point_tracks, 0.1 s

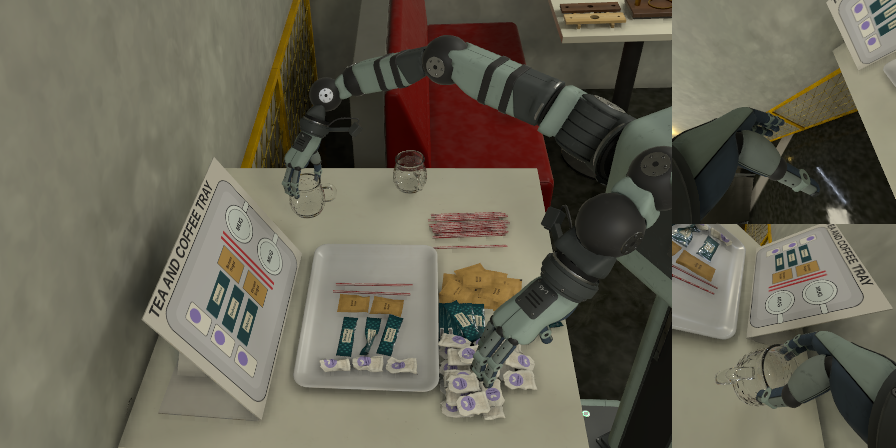R -65 -87 1526, 7 74 67, -69 52 -51, 58, tips 13 6 105, 20 76 105, 5 77 105, -8 36 47. L 217 157 851, 8 74 66, 91 -33 26, 81, tips 13 10 103, 18 -89 104, 3 -89 105, -11 -90 102. Base. Camera 1065, -7 -74 -66
0: (299.4, 138.5, 1.446)
1: (317.8, 174.7, 1.546)
2: (292.5, 192.4, 1.506)
3: (0.013, 0.006, 0.105)
4: (0.020, 0.076, 0.105)
5: (0.005, 0.077, 0.105)
6: (-0.008, 0.036, 0.047)
10: (521.8, 283.8, 0.771)
11: (545.9, 335.8, 0.864)
12: (476.9, 366.8, 0.838)
13: (0.013, 0.010, 0.103)
14: (0.018, -0.089, 0.104)
15: (0.003, -0.089, 0.105)
16: (-0.011, -0.090, 0.102)
base: (0.000, 0.000, 0.000)

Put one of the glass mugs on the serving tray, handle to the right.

0: (303.7, 142.5, 1.433)
1: (318.3, 179.7, 1.531)
2: (301.1, 195.9, 1.494)
3: (0.015, 0.030, 0.102)
4: (0.019, 0.064, 0.105)
5: (0.005, 0.065, 0.104)
10: (521.9, 284.0, 0.771)
11: (545.9, 335.9, 0.864)
12: (476.9, 366.9, 0.838)
